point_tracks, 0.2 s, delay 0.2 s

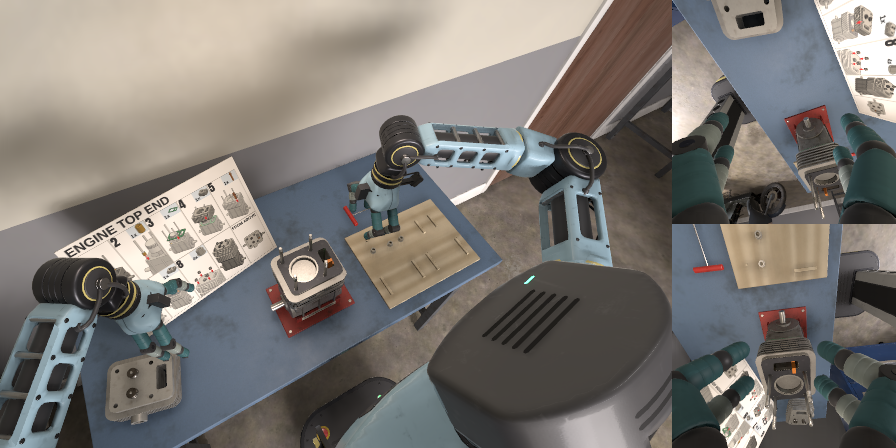R 67 -7 763, -19 59 79, 39 78 -49, 58, tips 19 -38 122, 19 37 122, -19 37 122, -19 -37 122. L -295 177 650, 20 45 87, -12 -87 48, 106, tips 19 62 132, 19 -60 132, -19 -60 132, -19 60 132. Base. Camera 923, 6 -54 -84
0: (382.4, 182.3, 0.668)
1: (358.5, 206.4, 0.782)
2: (374.1, 234.3, 0.743)
3: (0.019, -0.038, 0.122)
4: (0.019, 0.037, 0.122)
5: (-0.019, 0.037, 0.122)
6: (-0.019, -0.037, 0.122)
10: (129.7, 301.9, 0.546)
11: (178.6, 286.3, 0.680)
12: (171.6, 354.5, 0.620)
13: (0.019, 0.062, 0.132)
14: (0.019, -0.060, 0.132)
15: (-0.019, -0.060, 0.132)
16: (-0.019, 0.060, 0.132)
base: (0.000, 0.000, 0.000)

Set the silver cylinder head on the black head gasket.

0: (442.9, 174.6, 0.620)
1: (397.4, 189.0, 0.744)
2: (420.8, 242.1, 0.677)
3: (0.019, -0.066, 0.131)
4: (0.019, 0.066, 0.131)
5: (-0.019, 0.066, 0.131)
6: (-0.019, -0.066, 0.131)
10: (100.3, 336.5, 0.578)
11: (164.1, 328.4, 0.701)
12: (113.7, 380.2, 0.655)
13: (0.019, 0.057, 0.132)
14: (0.019, -0.051, 0.133)
15: (-0.019, -0.051, 0.133)
16: (-0.019, 0.052, 0.133)
